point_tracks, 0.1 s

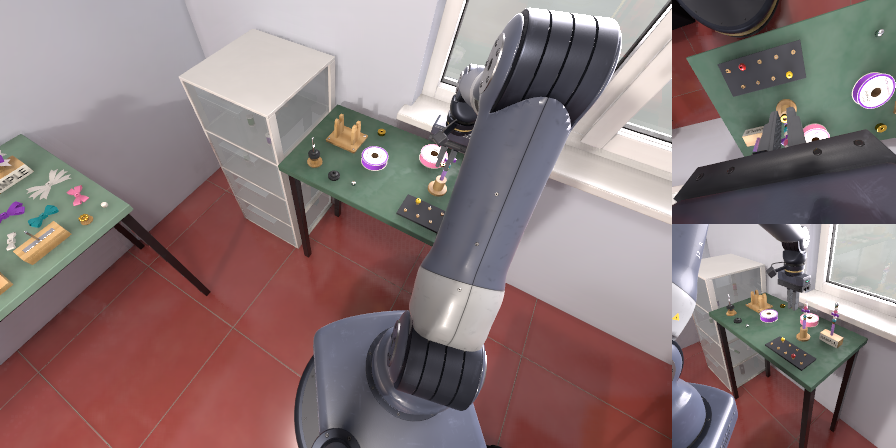R 284 -161 790, 0 53 85, -87 -42 26, 11. Base. Camera 755, 0 -53 -85
0: (458.5, 125.8, 0.688)
1: (448.1, 164.5, 0.786)
2: (436.8, 160.1, 0.794)
base: (0.000, 0.000, 0.000)

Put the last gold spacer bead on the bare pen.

0: (468.7, 110.3, 0.678)
1: (456.3, 150.5, 0.778)
2: (445.9, 148.1, 0.782)
